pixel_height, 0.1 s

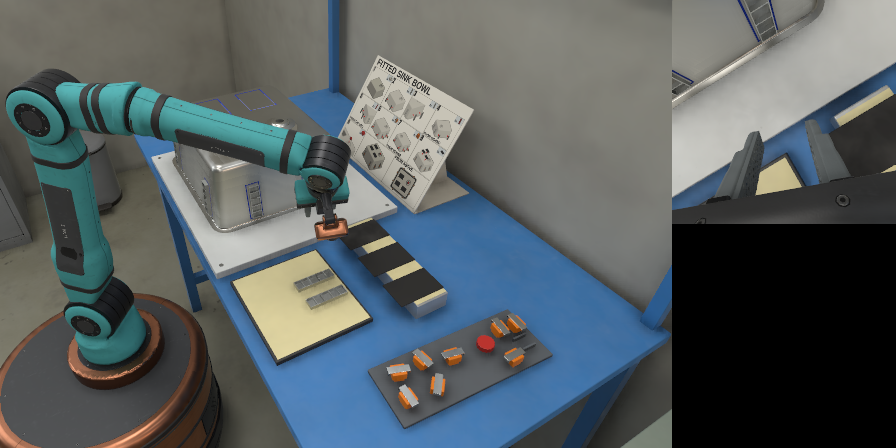R -40 702 924, -9 87 48, 98 0 19, 41. Base. Camera 794, 0 63 78, 100 0 0

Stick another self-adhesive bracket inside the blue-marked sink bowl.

R316216090500523500500 B500500500
